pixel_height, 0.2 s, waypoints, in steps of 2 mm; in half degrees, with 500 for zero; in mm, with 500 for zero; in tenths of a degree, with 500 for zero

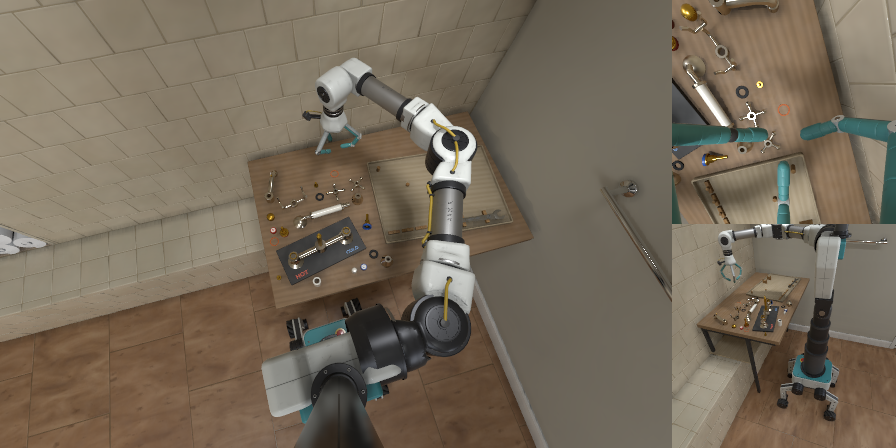R -9 938 641, 0 100 0, 57 -1 82, 44, tips 0 -28 167, 25 14 168, -25 14 167. Base. Camera 1866, 0 93 36, 100 0 0

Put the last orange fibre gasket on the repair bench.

R333148465500500500501t500500500i500500500m500500500 B500500500
